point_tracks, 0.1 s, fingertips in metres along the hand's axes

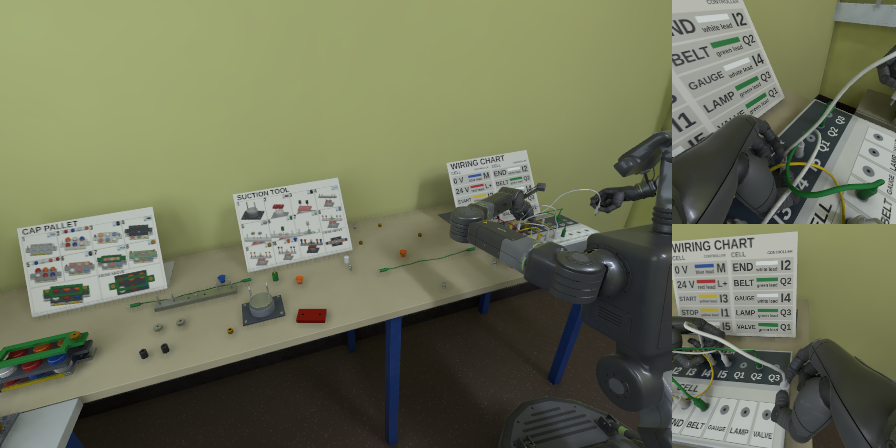R 994 -51 1259, -58 75 30, -12 -44 89, 2, tips 18 33 107, 19 56 108, 7 45 62, -10 43 56, -22 42 51. L 798 -3 1316, 61 77 19, -31 46 -83, 10, tips 18 -29 107, 18 -65 107, 7 -43 73, -10 -41 64, -22 -38 59. Base. Camera 1496, -6 -89 -46
0: (621.0, 184.8, 1.223)
1: (596.9, 210.8, 1.250)
2: (592.2, 208.4, 1.269)
3 thumb: (0.018, 0.033, 0.107)
4 index: (0.019, 0.056, 0.108)
5 middle: (0.007, 0.045, 0.062)
6 ring: (-0.010, 0.043, 0.056)
7 little: (-0.022, 0.042, 0.051)
10: (519.2, 198.8, 1.294)
11: (535.1, 224.0, 1.304)
12: (533.7, 220.5, 1.329)
13 thumb: (0.018, -0.029, 0.107)
14 index: (0.018, -0.065, 0.107)
15 middle: (0.007, -0.043, 0.073)
16 ring: (-0.010, -0.041, 0.064)
17 little: (-0.022, -0.038, 0.059)
base: (0.000, 0.000, 0.000)

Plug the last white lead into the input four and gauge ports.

0: (620.9, 185.1, 1.220)
1: (596.3, 210.9, 1.248)
2: (592.1, 208.7, 1.266)
3 thumb: (0.017, 0.036, 0.105)
4 index: (0.020, 0.049, 0.105)
7 little: (-0.021, 0.042, 0.051)
10: (518.8, 196.4, 1.289)
11: (534.9, 221.8, 1.298)
12: (533.3, 218.0, 1.325)
13 thumb: (0.018, -0.028, 0.106)
14 index: (0.018, -0.066, 0.107)
15 middle: (0.007, -0.044, 0.074)
16 ring: (-0.010, -0.041, 0.065)
17 little: (-0.021, -0.039, 0.060)
